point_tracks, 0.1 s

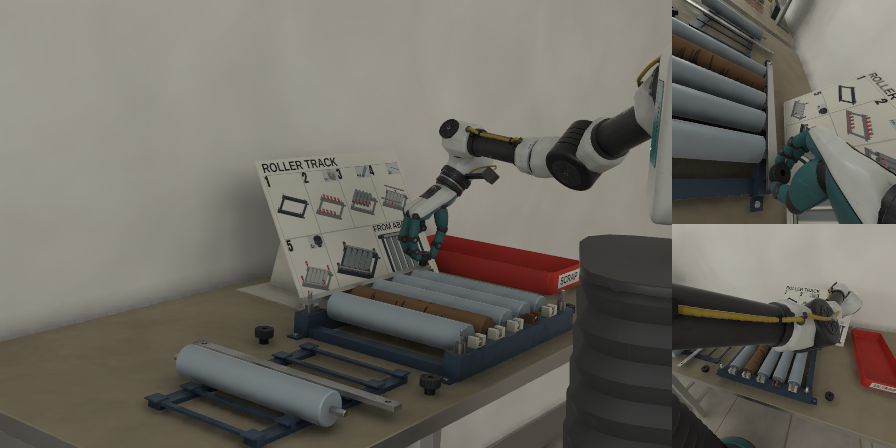R 175 58 2029, -6 98 20, -91 3 -42, 22, tips 15 27 124, 24 64 125, 5 64 125, -10 43 56, -22 42 51. Base. Camera 532, 5 -98 -19
0: (427.0, 192.7, 2.005)
1: (431.9, 251.3, 2.038)
2: (413.4, 252.3, 2.020)
3: (0.015, 0.027, 0.124)
4: (0.024, 0.064, 0.125)
5: (0.005, 0.064, 0.125)
6: (-0.010, 0.043, 0.056)
7: (-0.022, 0.042, 0.051)
base: (0.000, 0.000, 0.000)

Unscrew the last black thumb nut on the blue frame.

0: (426.9, 192.6, 2.007)
1: (432.7, 251.2, 2.040)
2: (412.7, 252.2, 2.021)
3: (0.015, 0.024, 0.124)
4: (0.024, 0.067, 0.125)
5: (0.005, 0.067, 0.125)
7: (-0.021, 0.041, 0.051)
